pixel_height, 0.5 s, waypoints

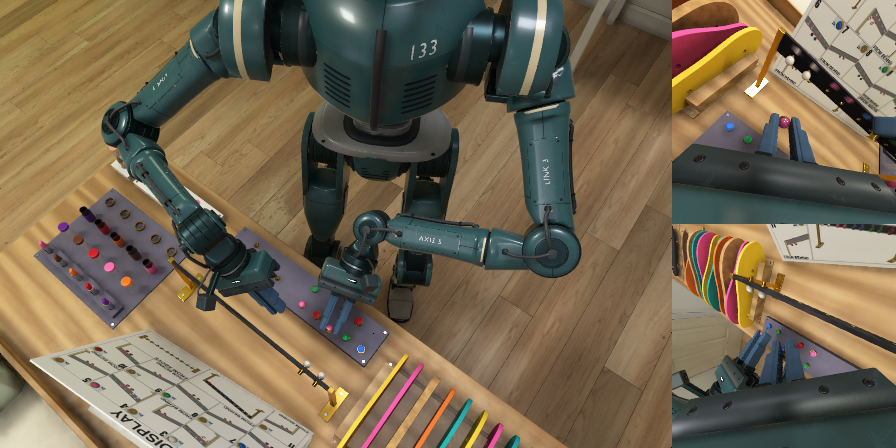R -134 873 311, 47 82 -31, -86 51 3, 6. L -35 935 294, -39 62 -68, -92 -28 27, 16. Base. Camera 1037, -2 88 48, 100 3 0

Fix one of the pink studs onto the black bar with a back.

R267359161560518474501 L300335113438518525484 B500500500
